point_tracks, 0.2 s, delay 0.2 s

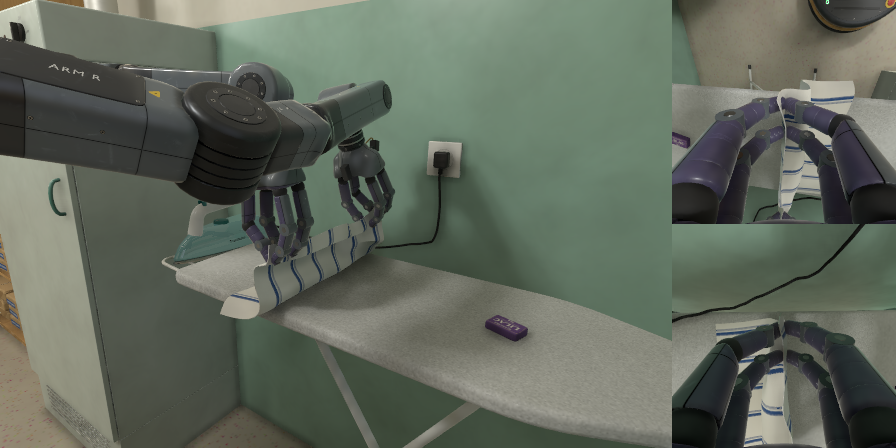R 87 -20 955, 30 83 47, 81 5 -59, 0, tips 19 -7 177, 22 7 176, -22 7 176, -22 -9 177. L -94 46 701, 10 97 22, -82 -4 57, 0, tips 21 7 176, 22 -6 176, -22 -6 176, -22 10 177. Camera 1240, 1 -96 -27
0: (358.4, 168.7, 0.898)
1: (368.5, 214.2, 0.961)
2: (375.8, 214.5, 0.949)
3: (0.019, -0.007, 0.177)
4: (0.022, 0.007, 0.176)
5: (-0.022, 0.007, 0.176)
6: (-0.022, -0.009, 0.177)
10: (270.8, 180.5, 0.675)
11: (276.0, 249.3, 0.707)
12: (284.7, 250.2, 0.696)
13: (0.021, 0.007, 0.176)
14: (0.022, -0.006, 0.176)
15: (-0.022, -0.006, 0.176)
16: (-0.022, 0.010, 0.177)

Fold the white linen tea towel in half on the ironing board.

0: (337.3, 180.8, 0.941)
1: (358.4, 223.3, 0.988)
2: (364.9, 221.9, 0.975)
3: (0.022, 0.026, 0.158)
4: (0.022, -0.035, 0.149)
5: (-0.022, -0.035, 0.148)
6: (-0.022, 0.034, 0.149)
10: (246.5, 197.0, 0.713)
11: (263.2, 263.0, 0.725)
12: (270.8, 261.4, 0.713)
13: (0.022, -0.022, 0.158)
14: (0.022, 0.036, 0.147)
15: (-0.022, 0.035, 0.148)
16: (-0.022, -0.033, 0.148)
